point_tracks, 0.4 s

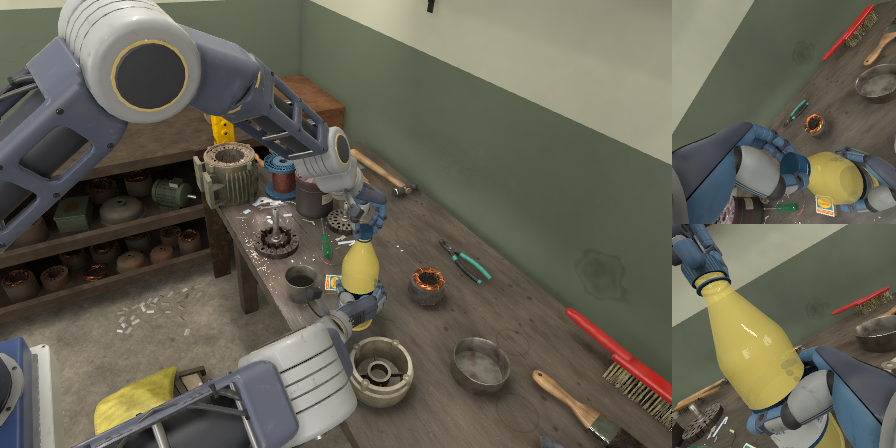R 49 130 923, -4 -46 89, 100 -2 4, 68, tips 15 -1 105, 18 79 105, 4 79 105, -11 80 102. L 58 10 829, -7 78 62, -81 32 -49, 24, tips 15 -18 104, 20 -55 105, 4 -55 105, -8 -36 47. Camera 768, 6 -79 -61
0: (363.3, 320.4, 0.816)
1: (337.3, 283.8, 0.921)
2: (378.0, 283.0, 0.924)
3: (0.015, -0.001, 0.105)
4: (0.018, 0.079, 0.105)
5: (0.004, 0.079, 0.105)
6: (-0.011, 0.080, 0.102)
10: (372.7, 175.2, 0.755)
11: (356.2, 232.0, 0.818)
12: (373.9, 224.6, 0.840)
13: (0.015, -0.018, 0.104)
14: (0.020, -0.055, 0.105)
15: (0.004, -0.055, 0.105)
16: (-0.008, -0.036, 0.047)

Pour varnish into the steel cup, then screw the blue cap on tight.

0: (363.6, 320.9, 0.816)
1: (341.0, 284.2, 0.921)
2: (374.9, 283.5, 0.924)
3: (0.013, 0.037, 0.101)
4: (0.017, 0.059, 0.105)
5: (0.004, 0.065, 0.104)
6: (-0.011, 0.074, 0.103)
10: (371.7, 175.2, 0.757)
11: (357.4, 227.3, 0.832)
12: (372.5, 229.2, 0.830)
13: (0.014, -0.052, 0.090)
14: (0.018, -0.039, 0.099)
15: (0.004, -0.038, 0.097)
